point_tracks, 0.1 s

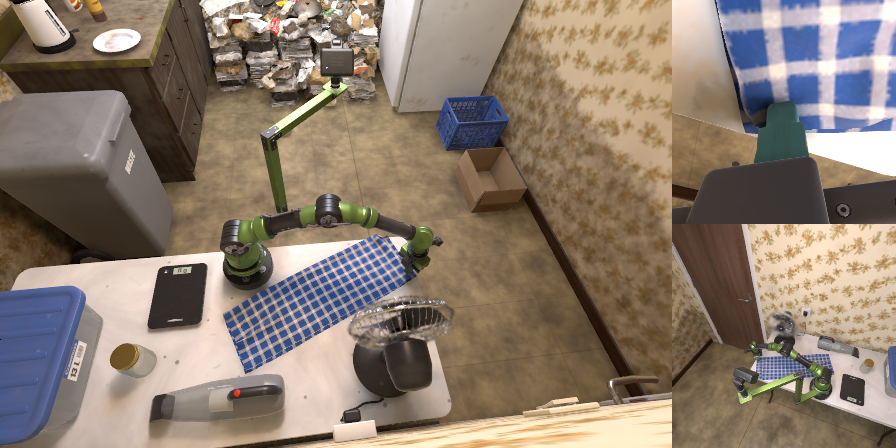R 263 164 1173, -1 56 83, -61 -66 44, 0. Camera 1819, 3 -55 -84
0: (415.0, 252.1, 1.074)
1: (409.9, 270.4, 1.169)
2: (406.0, 266.4, 1.177)

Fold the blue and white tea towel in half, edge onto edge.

0: (415.8, 255.9, 1.067)
1: (410.6, 274.1, 1.162)
2: (406.7, 270.0, 1.171)
